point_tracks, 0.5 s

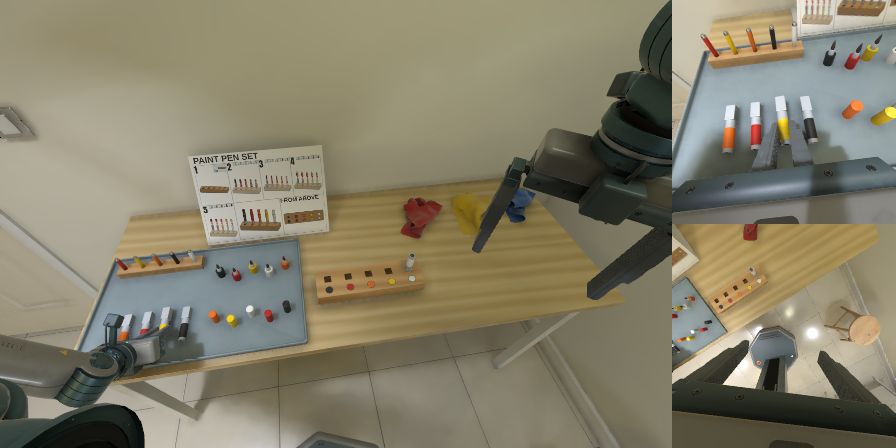R 260 51 383, 0 67 74, 86 38 -34, 128. L -464 286 779, -9 4 100, 99 -14 9, 19. Base. Camera 807, 0 -67 -75
0: (594.7, 193.1, 0.294)
1: (476.2, 239.2, 0.408)
2: (600.8, 287.7, 0.357)
10: (133.3, 348.0, 0.660)
11: (167.9, 329.6, 0.781)
12: (152.6, 332.1, 0.777)
base: (0.000, 0.000, 0.000)

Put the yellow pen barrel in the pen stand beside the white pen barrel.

0: (595.4, 193.5, 0.293)
1: (476.6, 239.4, 0.408)
2: (601.3, 288.1, 0.357)
10: (169.0, 317.5, 0.639)
11: (203.6, 306.7, 0.757)
12: (197.0, 310.7, 0.758)
